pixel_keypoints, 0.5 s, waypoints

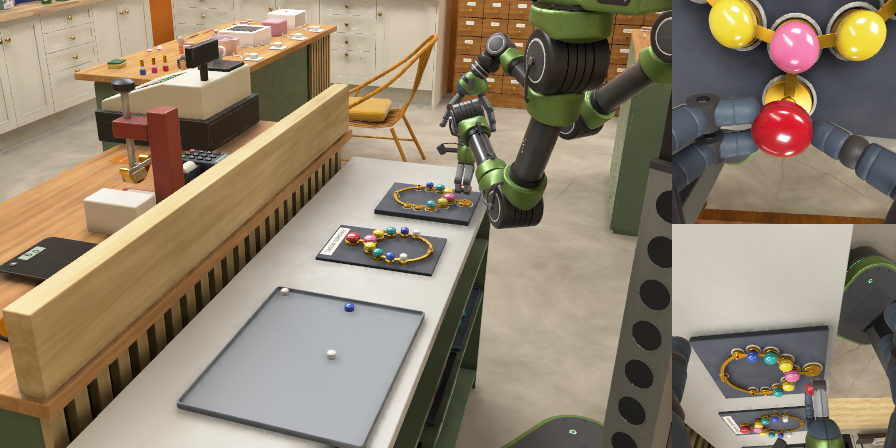R 392 -295 2174, -8 98 17, 95 13 -30, 126, tips 0 -75 146, 12 74 147, -12 74 147. L 351 -87 1996, -3 94 34, 34 -31 89, 28, tips 0 23 129, 12 -22 130, -12 -22 131. Base. Camera 1608, 0 -91 -41

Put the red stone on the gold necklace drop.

R635290500 L631397504629459501626463507t500497498i500503499m500503499 B500500500
